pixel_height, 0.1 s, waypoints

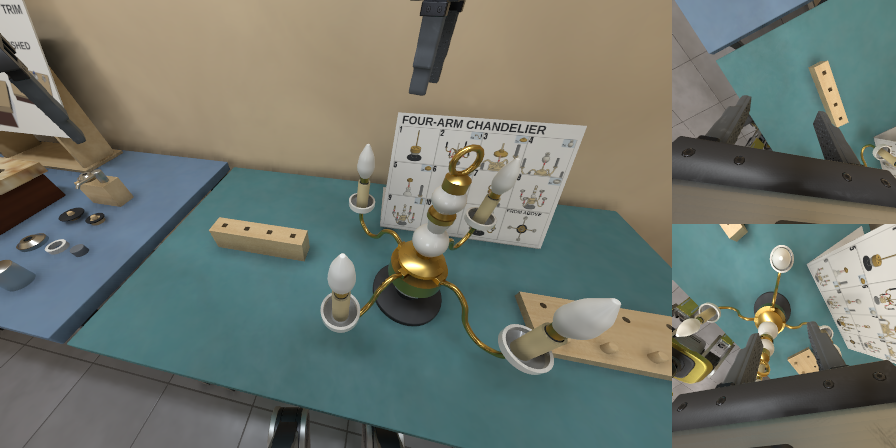R 120 79 347, 0 100 1, 52 -1 86, 54. L -353 120 244, -8 98 20, 77 -7 64, 76. Base. Head 0 46. Camera 477, 0 72 70, 100 0 0

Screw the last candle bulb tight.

done
